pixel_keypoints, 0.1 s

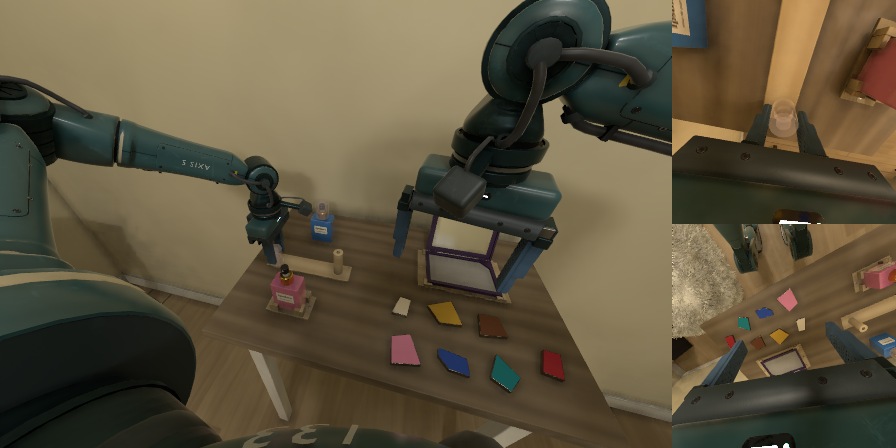R 138 46 292, 0 80 60, -88 -28 37, 110. L -148 71 589, 0 80 60, -24 59 -77, 34. Base. Camera 1229, 0 -80 -60

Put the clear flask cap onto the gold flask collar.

L430478492434549498443530489 B500500500
